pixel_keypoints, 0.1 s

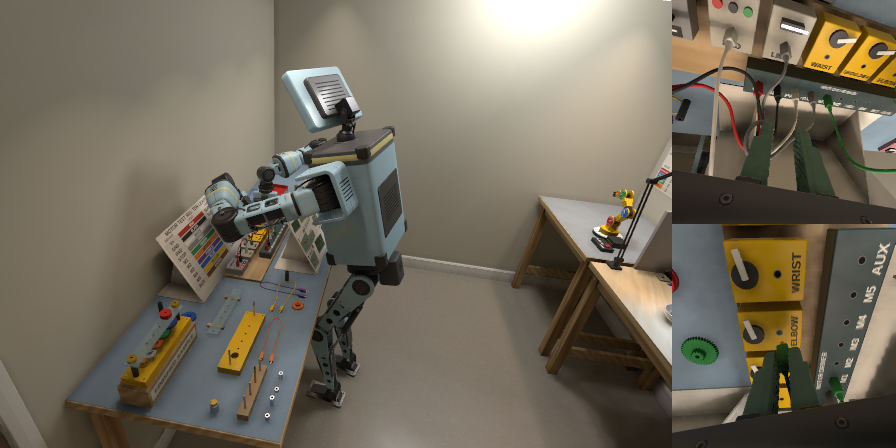R -350 -40 1843, -6 96 27, 100 4 9, 11. L -365 -18 1631, 46 71 54, 6 -63 78, 21. Base. Camera 995, 8 -87 -49

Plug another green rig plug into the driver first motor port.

R429452501427487502430488501 L400462500418487503415498497 B500500500
